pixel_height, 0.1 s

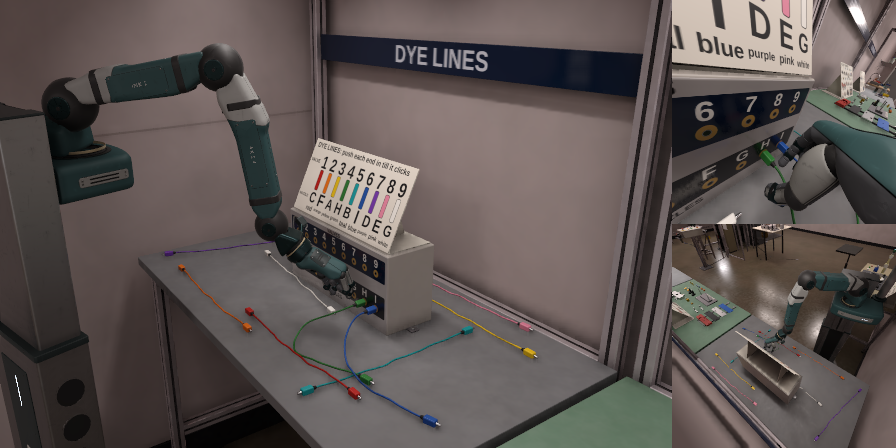R 2 649 1341, 24 91 33, 85 -3 -53, 16, tips 15 25 124, 15 69 125, 6 44 74. Base. Camera 737, 0 34 94, 100 1 0

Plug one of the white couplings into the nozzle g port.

R337289088478476496501t500500500i500500500m500500501 B500500500
